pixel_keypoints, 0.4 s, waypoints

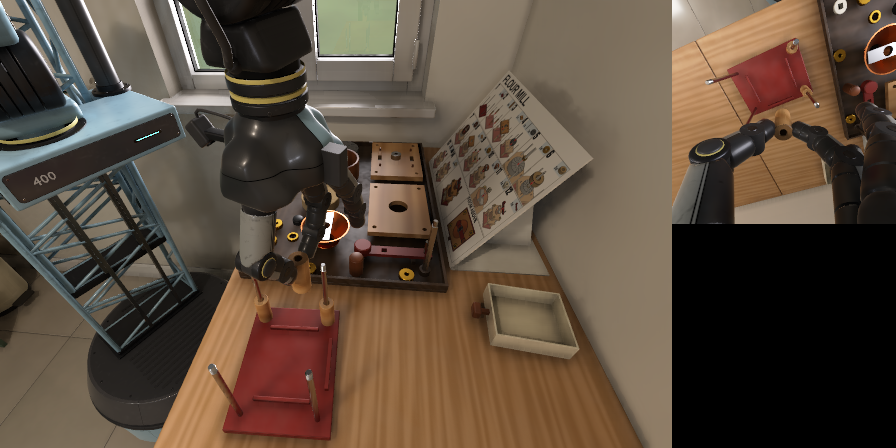R -45 36 373, 3 74 67, 49 -59 64, 17, tips 0 -22 175, 30 95 177, 0 18 178, -30 95 176. Camera 1364, -3 -75 -66

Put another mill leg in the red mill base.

R447554274458690337473664316t500510497i500500500m500483494r500500500
